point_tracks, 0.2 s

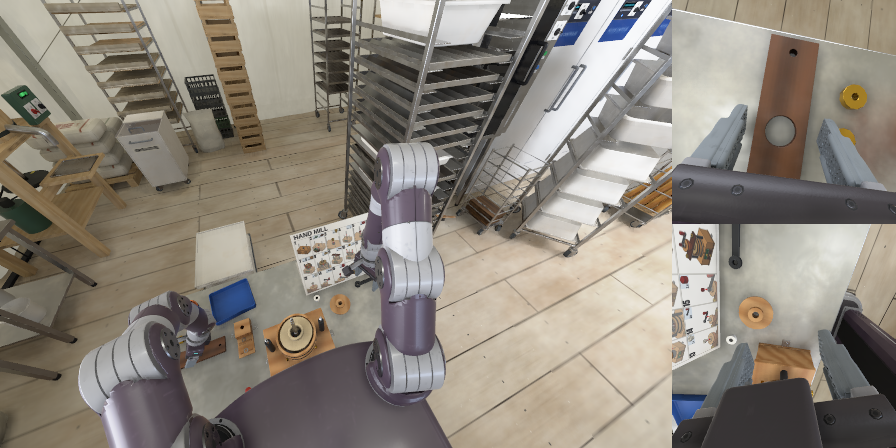R 107 191 774, 0 68 73, 68 53 -50, 68. L -541 479 833, -49 73 49, -38 -68 63, 72. Base. Camera 977, 0 -68 -73
0: (369.8, 258.7, 0.686)
1: (356.7, 270.1, 0.796)
2: (375.8, 286.9, 0.752)
10: (195.5, 336.3, 0.775)
11: (189.9, 339.4, 0.862)
12: (189.0, 365.2, 0.804)
base: (0.000, 0.000, 0.000)

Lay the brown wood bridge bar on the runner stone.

0: (369.7, 258.6, 0.686)
1: (356.5, 270.1, 0.796)
2: (375.7, 286.8, 0.752)
10: (197.5, 338.2, 0.786)
11: (191.9, 341.0, 0.873)
12: (191.1, 366.5, 0.815)
